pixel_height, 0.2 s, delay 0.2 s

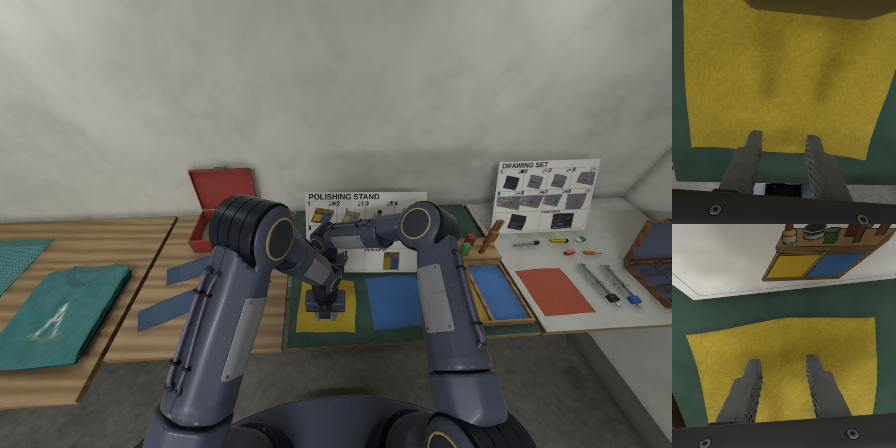R -29 763 488, 1 100 0, 100 -1 -1, 37. L -30 765 358, 0 100 0, 100 0 -1, 36. Base. Camera 813, 0 71 71, 100 0 0

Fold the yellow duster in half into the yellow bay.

R327279046 L325316046 B500500500
